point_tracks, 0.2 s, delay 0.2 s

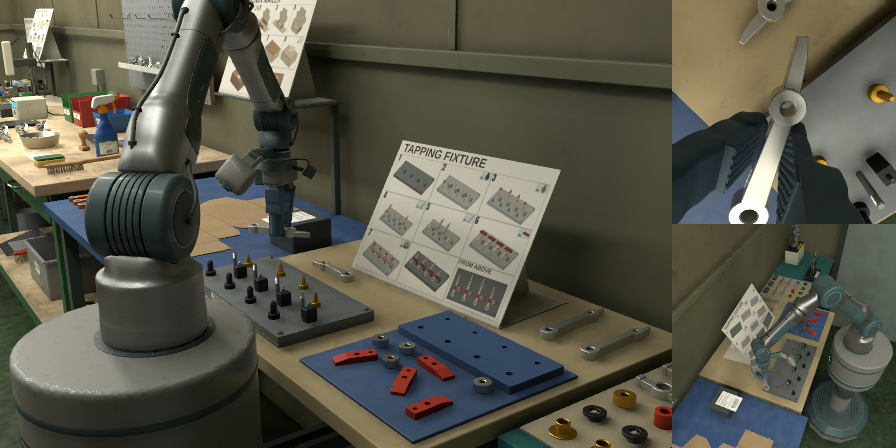R -125 14 1663, 1 97 23, -39 21 -90, 14. Base. Camera 560, -3 -96 -28
0: (275.6, 174.4, 1.636)
1: (280.5, 227.7, 1.679)
2: (273.3, 231.2, 1.648)
base: (0.000, 0.000, 0.000)

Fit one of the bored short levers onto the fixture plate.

0: (244.9, 176.4, 1.599)
1: (248.1, 231.6, 1.635)
2: (249.8, 233.7, 1.616)
